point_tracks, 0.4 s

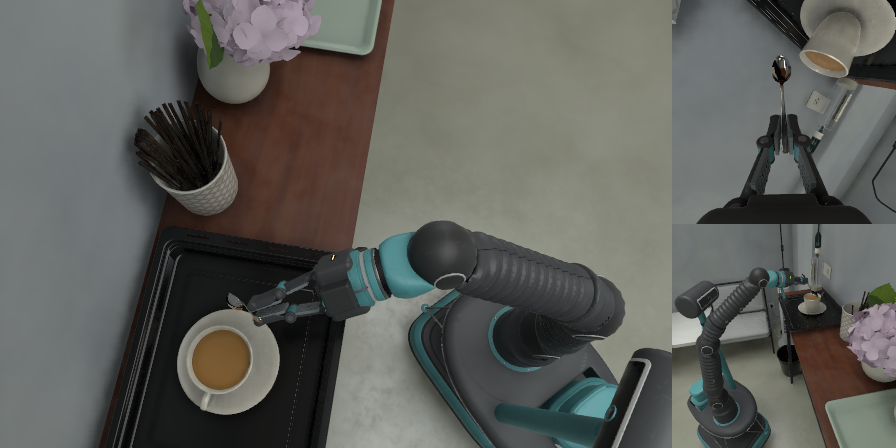R -91 107 700, -92 31 23, 36 90 24, 7. Camera 1909, 0 -27 -96
0: (351.1, 280.8, 0.672)
1: (258.3, 298.4, 0.697)
2: (266.8, 317.2, 0.703)

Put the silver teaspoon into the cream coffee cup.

0: (347.9, 295.5, 0.667)
1: (254.7, 317.5, 0.687)
2: (260.7, 332.0, 0.690)
